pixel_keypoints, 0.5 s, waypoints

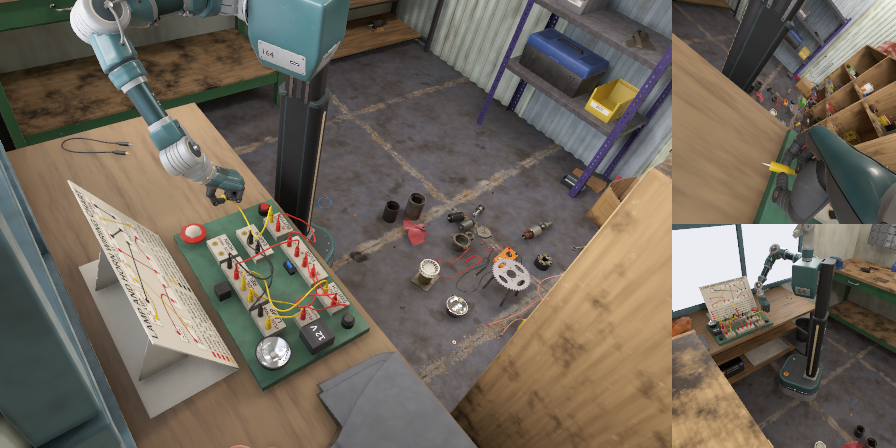R -281 -55 1290, -9 71 69, 83 -33 45, 1, tips 18 34 106, 19 56 108, 7 45 64, -10 42 57, -22 42 52. Base. Camera 1791, 14 -66 -74

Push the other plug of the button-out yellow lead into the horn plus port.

R384381449385442451391440448t500503498i501495497m500500500r500499500l501499501 B500500500
